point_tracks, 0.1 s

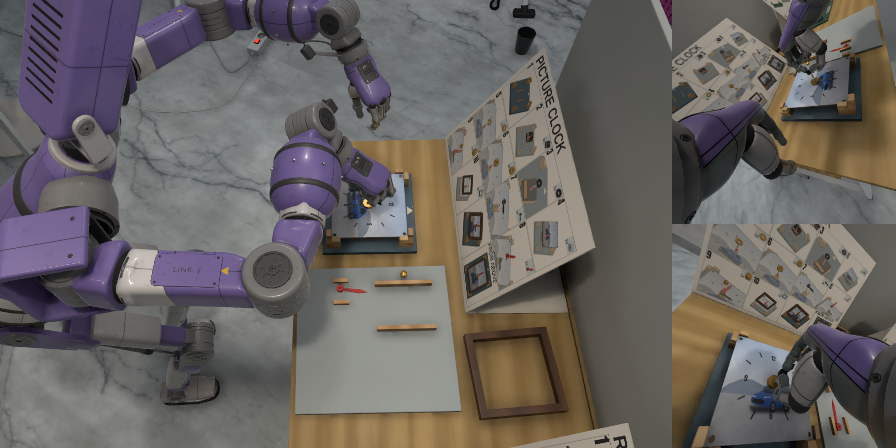R 67 -54 1154, 3 50 87, 94 28 -20, 2, tips 18 34 106, 18 57 108, 7 45 63, -10 43 56. L 66 -225 1246, 4 51 86, -64 -65 41, 16, tips 15 -25 125, 15 -68 125, 6 -43 74, -10 -41 66. Base. Camera 1043, -4 -50 -86
0: (369.9, 159.8, 1.050)
1: (363.5, 194.2, 1.156)
2: (374.1, 197.2, 1.152)
3: (0.018, 0.034, 0.106)
4: (0.018, 0.057, 0.108)
5: (0.007, 0.045, 0.063)
6: (-0.010, 0.043, 0.056)
10: (366.3, 77.8, 1.143)
11: (360.3, 113.3, 1.253)
12: (371.3, 122.9, 1.239)
13: (0.015, -0.025, 0.125)
14: (0.015, -0.068, 0.125)
15: (0.006, -0.043, 0.074)
16: (-0.010, -0.041, 0.066)
base: (0.000, 0.000, 0.000)

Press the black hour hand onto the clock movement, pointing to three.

0: (369.0, 161.8, 1.054)
1: (363.2, 196.0, 1.160)
2: (372.9, 198.7, 1.156)
3: (0.018, 0.040, 0.103)
4: (0.019, 0.050, 0.105)
10: (366.4, 77.8, 1.142)
11: (360.5, 113.4, 1.253)
12: (371.4, 122.9, 1.239)
13: (0.015, -0.026, 0.125)
14: (0.014, -0.068, 0.125)
15: (0.006, -0.044, 0.075)
